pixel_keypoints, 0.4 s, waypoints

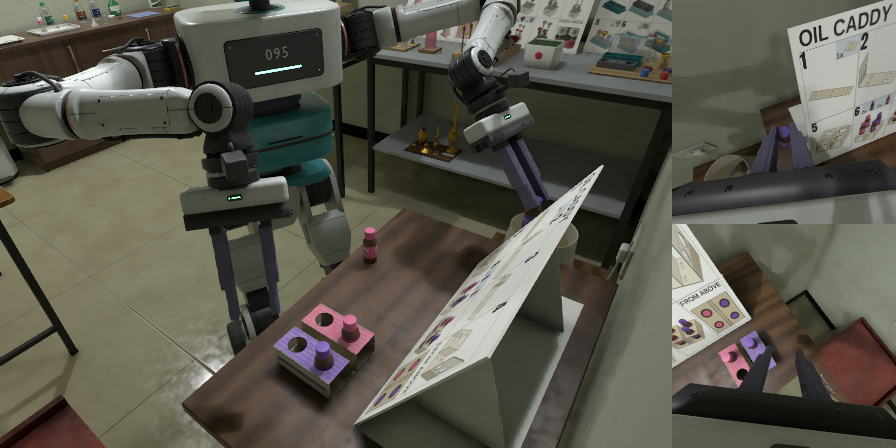R -109 110 590, 11 97 22, -98 14 -11, 42. L 355 -45 781, 45 89 -2, -78 38 -49, 19. Camera 582, -5 -82 -58

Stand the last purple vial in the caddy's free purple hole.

R322472441366604446316615445 L613375495634472500642466485
